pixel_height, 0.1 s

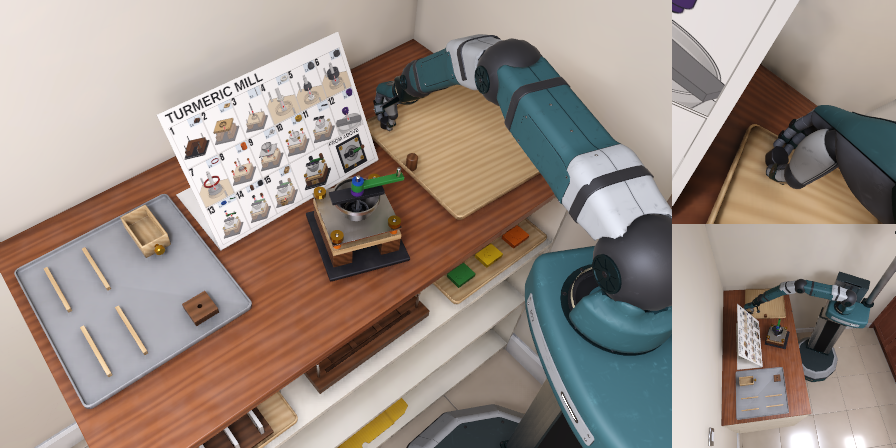R 111 1007 1110, 0 100 0, -32 0 95, 22, tips 15 28 124, 24 66 125, 7 65 125. Base. Camera 1029, -1 78 62, 100 1 0

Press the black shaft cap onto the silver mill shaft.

R386120021500500500485t501513497i499494498m500493497 B500500500
